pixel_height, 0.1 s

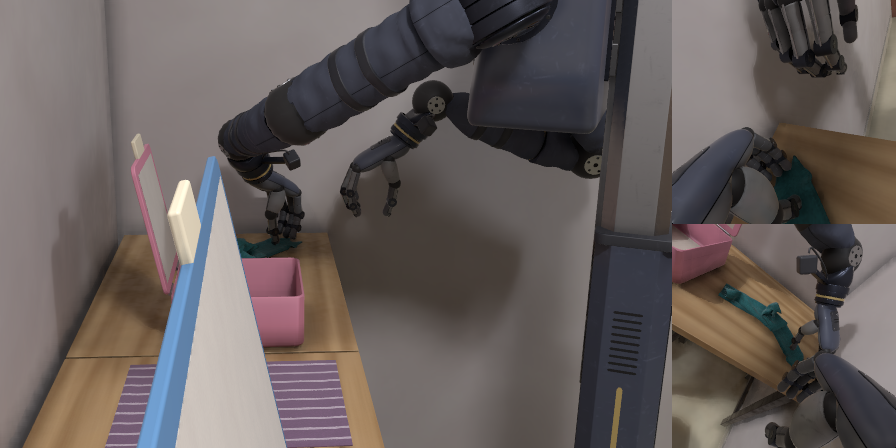R 71 426 1561, 1 100 1, -100 1 0, 38, tips 15 20 124, 21 73 125, 4 73 125, -12 74 121, -28 76 109. L -92 487 1593, 0 100 0, -57 0 -82, 31, tips 15 -24 124, 21 -69 125, 4 -70 125, -12 -70 122, -27 -72 110. Base. Camera 510, 0 28 96, 100 -1 0

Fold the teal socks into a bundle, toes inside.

R371208084500500500501t500500500i500500500m500501500r500500500l500500500 L282235019500500500501t500500500i500499500m500500500r500500500l500500500 B500500500
